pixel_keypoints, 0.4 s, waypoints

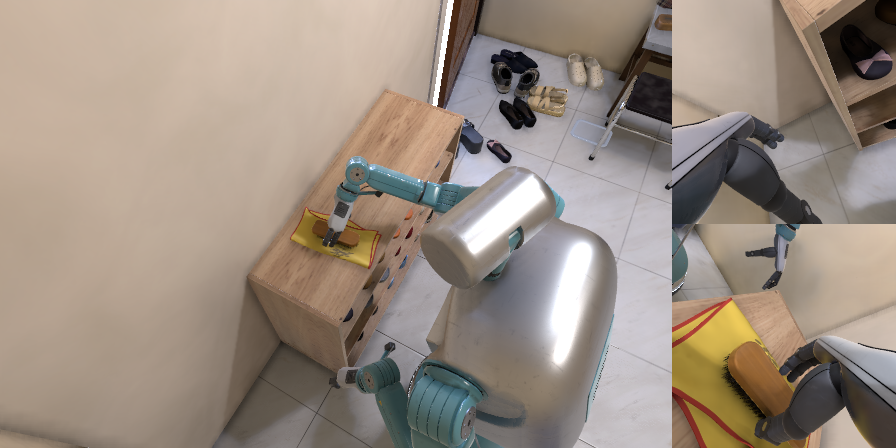R -3 27 1394, -18 44 88, -39 79 -48, 63, tips 15 7 125, 21 86 126, 4 86 126. L 61 441 1265, 27 54 80, 94 2 -33, 96, tips 15 12 123, 21 -106 124, 4 -106 125. Camera 1853, -7 -52 -85

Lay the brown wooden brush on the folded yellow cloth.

R509474476506484480495520476t500500500i500500500m500500500 L510719500542742500501733500
